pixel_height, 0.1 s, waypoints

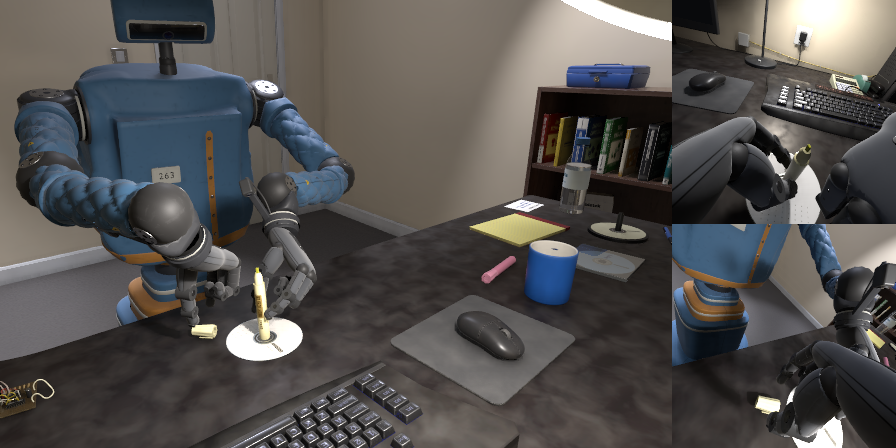R -205 354 618, -12 99 4, 37 1 93, 23, tips 16 19 124, 26 73 125, 6 44 75, -13 40 67. L -109 359 624, -44 70 -56, -86 -16 48, 4, tips 16 -30 123, 24 -58 125, 6 -44 68, -13 -42 60. Camera 407, 0 33 94, 100 1 0

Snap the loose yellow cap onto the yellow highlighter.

R206316037500500500499t501500500i500499500m500500500r500500499 L266307048499500499496t501495499i500504499m500500499r500500500
